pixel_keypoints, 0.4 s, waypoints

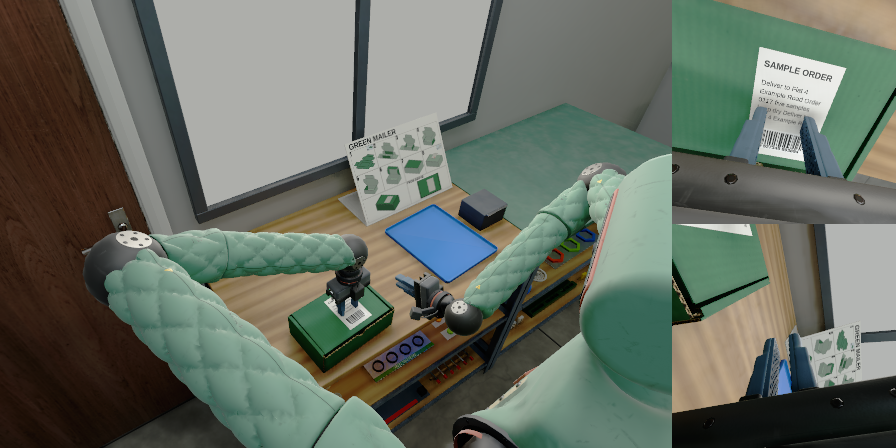R 179 158 1171, -60 -31 73, -16 -85 -49, 12. L 32 223 1147, 0 75 67, 78 -42 47, 36. Base. Camera 1022, 0 -75 -66

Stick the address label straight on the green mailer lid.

R605574530573559529571544531 L521591485527626486511643486 B500500500
